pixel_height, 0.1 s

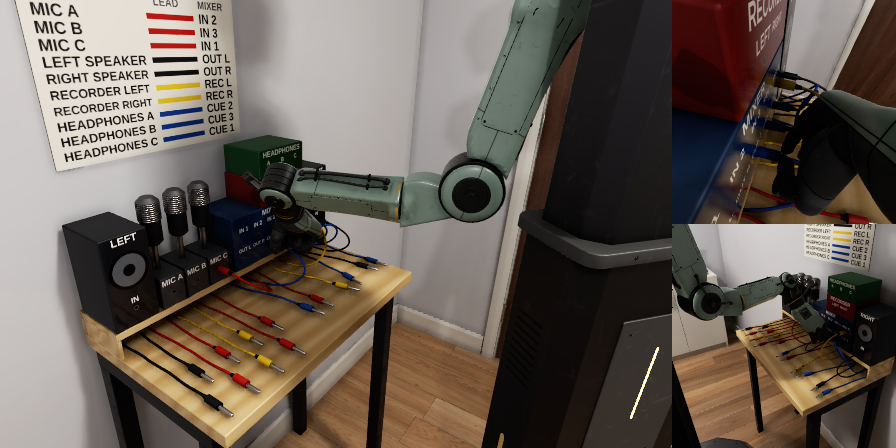R -116 463 924, -38 90 22, 67 11 74, 0, tips 20 43 127, 24 69 130, 8 51 85, -14 49 75. Base. Camera 539, 1 39 92, 100 -2 0

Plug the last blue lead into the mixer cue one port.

R283248079500498500507t504494502i499507501m500502504r500499505 B500500500
